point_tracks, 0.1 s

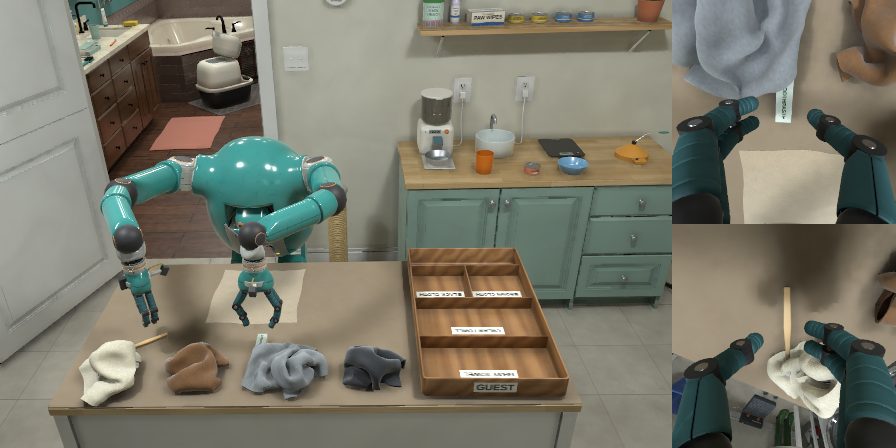R -507 242 1637, 3 87 49, 57 39 -73, 42, tips 0 -31 146, 12 29 147, -12 29 147. L -200 250 1593, 3 94 33, -100 1 4, 50, tips 0 33 146, 12 -34 147, -12 -34 147. Base. Camera 1878, -3 -87 -48
0: (136.1, 276.3, 1.578)
1: (140.7, 307.9, 1.660)
2: (148.7, 319.5, 1.614)
3: (0.000, -0.031, 0.146)
4: (0.012, 0.029, 0.147)
5: (-0.012, 0.029, 0.147)
10: (254.6, 277.2, 1.553)
11: (244.3, 319.5, 1.595)
12: (271.3, 319.4, 1.592)
13: (0.000, 0.033, 0.146)
14: (0.012, -0.034, 0.147)
15: (-0.012, -0.034, 0.147)
base: (0.000, 0.000, 0.000)

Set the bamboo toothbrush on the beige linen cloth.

0: (136.4, 277.6, 1.578)
1: (141.6, 310.0, 1.656)
2: (148.2, 320.1, 1.617)
3: (0.000, -0.026, 0.145)
4: (0.012, 0.025, 0.146)
5: (-0.012, 0.025, 0.146)
10: (254.5, 278.3, 1.553)
11: (245.3, 320.6, 1.594)
12: (270.0, 320.5, 1.591)
13: (0.000, 0.031, 0.146)
14: (0.012, -0.033, 0.147)
15: (-0.012, -0.033, 0.147)
